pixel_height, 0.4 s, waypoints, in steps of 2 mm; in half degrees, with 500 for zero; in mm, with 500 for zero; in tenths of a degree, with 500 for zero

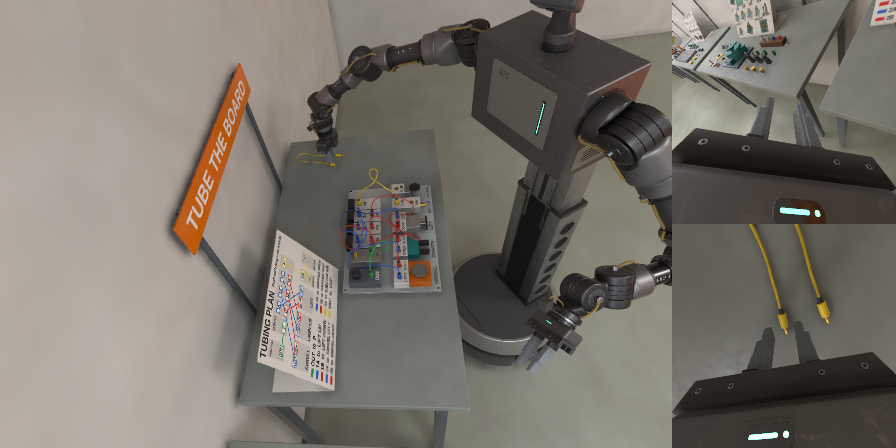R -232 1172 1329, 0 100 0, 44 0 90, 28. L 272 997 330, -67 45 -59, -28 59 76, 28. Base. Camera 2083, -14 77 62, 98 18 0

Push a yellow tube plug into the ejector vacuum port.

R332163437500501500500 L527363543
